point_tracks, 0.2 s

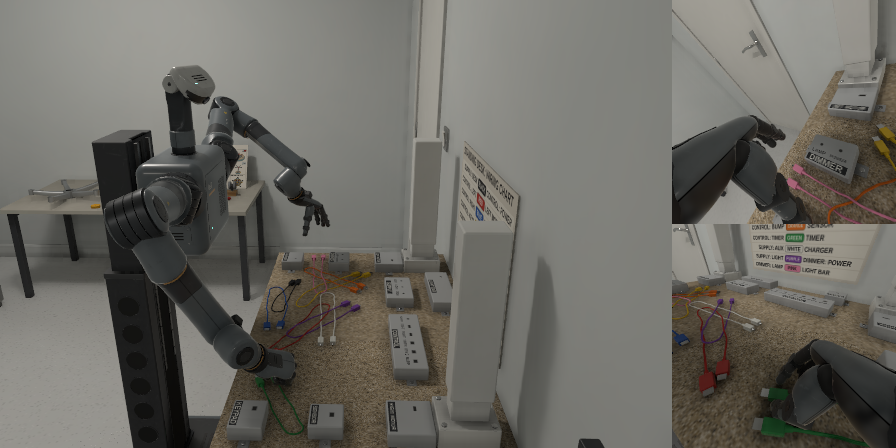R -148 371 1311, -19 63 75, 97 1 23, 11, tips 17 27 123, 25 65 125, 6 44 75, -13 40 67. L -74 14 1930, 10 96 28, -58 28 -76, 96, tips 17 13 122, 29 -106 123, 6 -107 125, -18 -107 121. Base. Camera 808, 0 -94 -34
0: (280.1, 352.3, 1.221)
1: (268.5, 374.7, 1.307)
2: (281.0, 373.9, 1.314)
3: (0.017, 0.027, 0.123)
4: (0.025, 0.065, 0.125)
5: (0.006, 0.044, 0.075)
6: (-0.013, 0.040, 0.067)
10: (310.7, 194.6, 1.897)
11: (304.4, 231.6, 1.886)
12: (324.0, 222.4, 1.974)
13: (0.017, 0.013, 0.122)
14: (0.029, -0.106, 0.123)
15: (0.006, -0.107, 0.125)
16: (-0.018, -0.107, 0.121)
base: (0.000, 0.000, 0.000)

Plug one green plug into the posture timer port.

0: (280.3, 354.2, 1.222)
1: (268.6, 376.4, 1.309)
2: (281.1, 375.7, 1.316)
4: (0.025, 0.066, 0.125)
5: (0.006, 0.044, 0.074)
10: (310.7, 194.6, 1.897)
11: (304.4, 231.6, 1.886)
12: (323.9, 222.3, 1.974)
